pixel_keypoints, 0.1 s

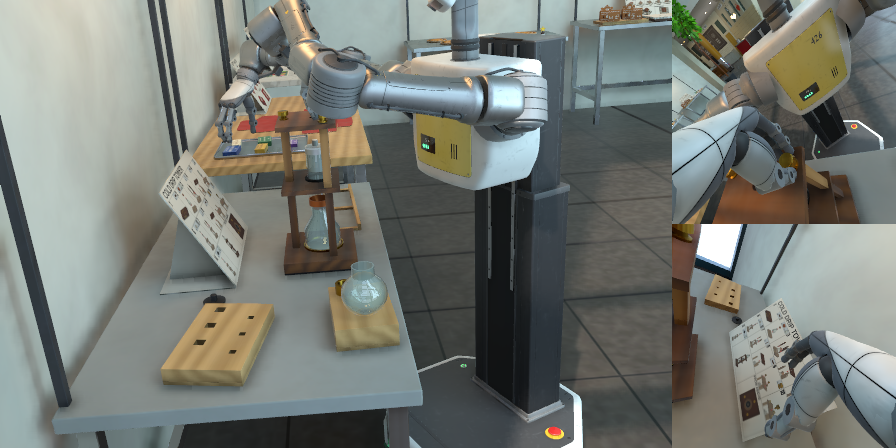R -268 -256 1902, 7 93 35, -64 31 -70, 89, tips 10 -1 133, 26 104 135, 7 104 135, -11 44 71. L -34 -267 1624, 7 93 36, -90 21 -37, 18, tips 16 -33 134, 26 -66 135, 7 -67 135, -11 -47 60. Base. Camera 727, -7 -93 -35

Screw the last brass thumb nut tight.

R399300500420357502389371499t500500500i500500500m500500500r500500500 L481258501481335502489332500t500497499i499502499m500501499r500501501 B500500500
